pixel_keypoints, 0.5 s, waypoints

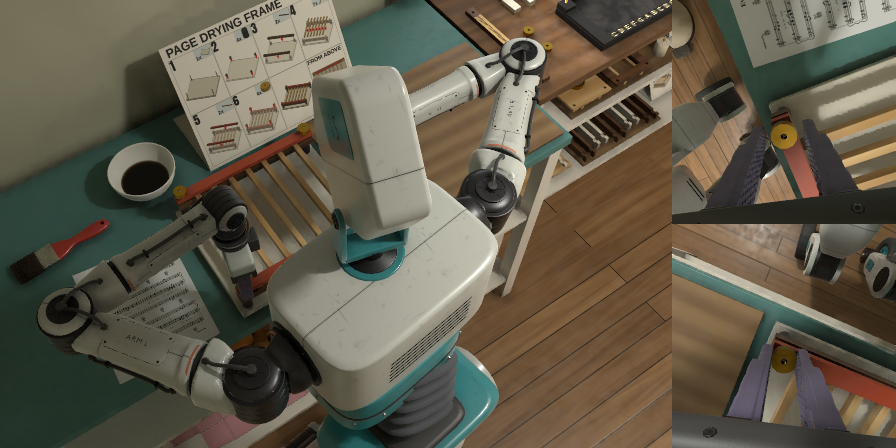R 76 -29 1608, 2 55 83, -66 63 -40, 25. L -182 115 1518, 2 55 84, -35 -78 52, 42. Base. Camera 1438, -2 -55 -84

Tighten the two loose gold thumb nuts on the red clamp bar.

R537425501542470499530486502 L399539500405575495408598504 B500500500
